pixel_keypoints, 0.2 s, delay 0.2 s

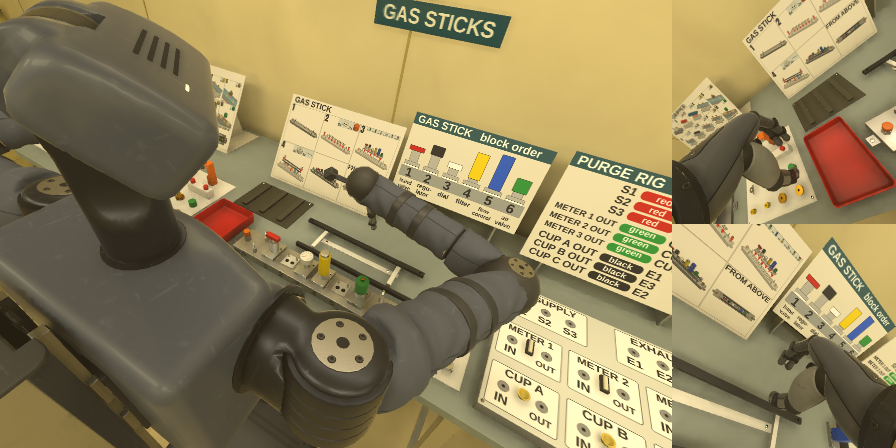R 116 -15 857, 5 69 72, 58 -61 54, 43, tips 15 18 125, 24 76 126, 6 76 126, -10 40 66, -21 40 59. L -385 -149 856, -8 75 66, -49 55 -68, 43, tips 15 -18 125, 23 -76 126, 6 -75 125, -10 -40 66, -21 -39 59. Base. Camera 1520, 8 -75 -66

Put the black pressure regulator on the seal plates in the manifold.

R580435552562488562577477545t500500500i500499500m500500500r500500500l500500500 L344351500t499499500i500500500l500500500 B500500500
